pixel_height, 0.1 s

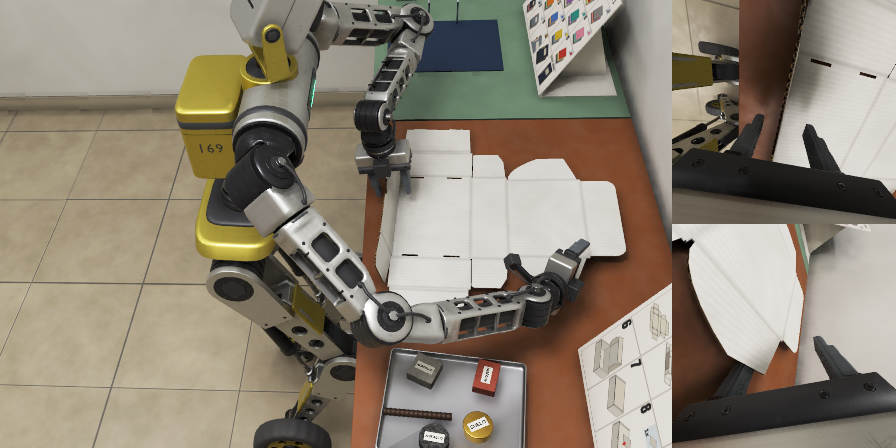R 382 1166 924, 57 37 73, 23 -93 29, 80. L 38 1166 1158, 18 98 -2, 97 -19 -14, 55. Base. Camera 1221, -6 74 67, 100 7 0

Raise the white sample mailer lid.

R574263056500500500499 L392182075501500507503 B500500500
